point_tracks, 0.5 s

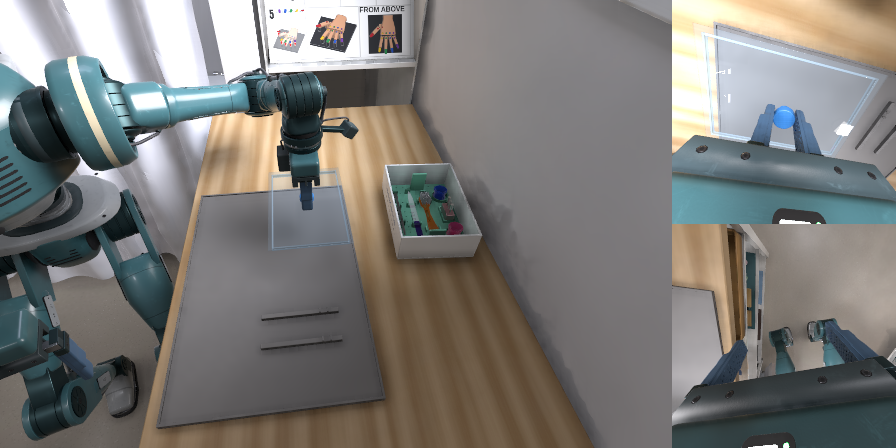R -377 206 456, -1 70 72, -89 33 -33, 110. L -57 -51 715, 0 70 72, 12 71 -69, 27. Base. Camera 565, 1 -70 -72
0: (-40.7, 344.9, 0.370)
1: (87.7, 366.0, 0.478)
2: (-34.5, 415.9, 0.435)
10: (301.7, 143.8, 0.629)
11: (306.4, 204.8, 0.699)
12: (304.7, 188.8, 0.731)
base: (0.000, 0.000, 0.000)

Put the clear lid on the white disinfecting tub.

10: (301.2, 131.2, 0.612)
11: (305.8, 193.5, 0.685)
12: (304.4, 180.5, 0.711)
